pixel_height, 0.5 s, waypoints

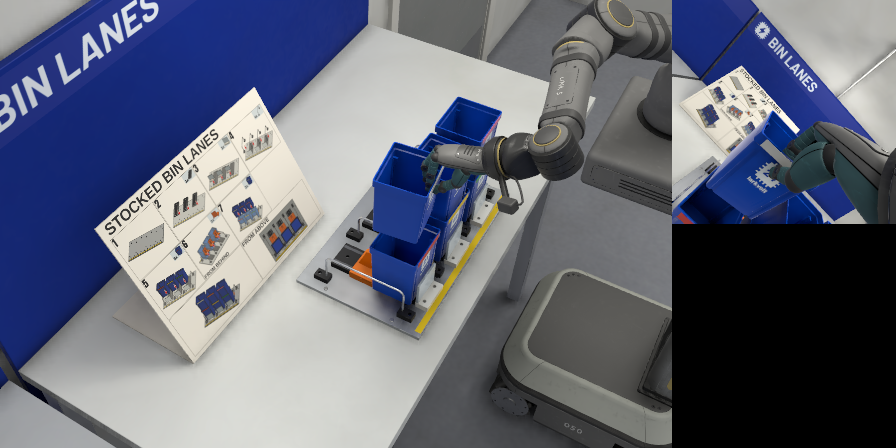R 147 869 876, -34 93 17, -81 -38 45, 0, tips 14 33 103, 17 41 105, 7 43 105. Base. Camera 1159, -1 74 68, 100 1 0

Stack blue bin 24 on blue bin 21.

R432201257500500500500t505527485i498480489m498491494 B500500500
